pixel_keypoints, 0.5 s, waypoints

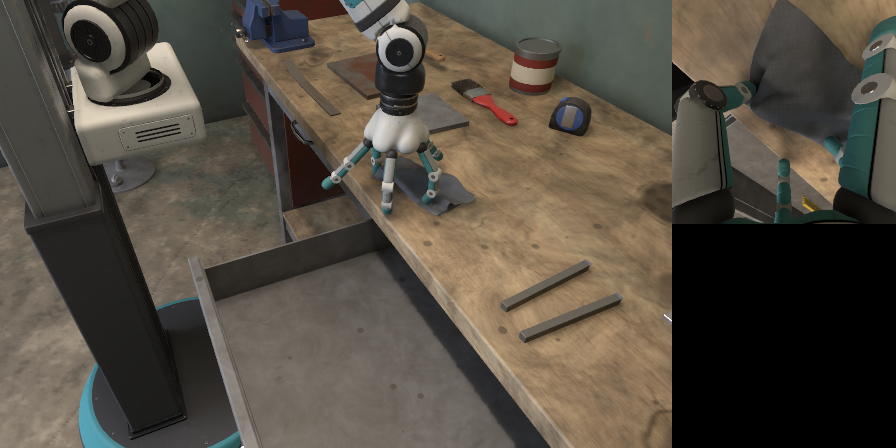R 101 -67 918, 1 79 62, 38 57 -73, 111, tips 0 -63 147, 113 -37 129, 38 52 147, -37 50 147, -111 -36 131. Camera 702, -3 -77 -63

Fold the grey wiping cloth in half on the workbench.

R557351509535410516572477500t500489500i500500500m507510500r496505500l498499497
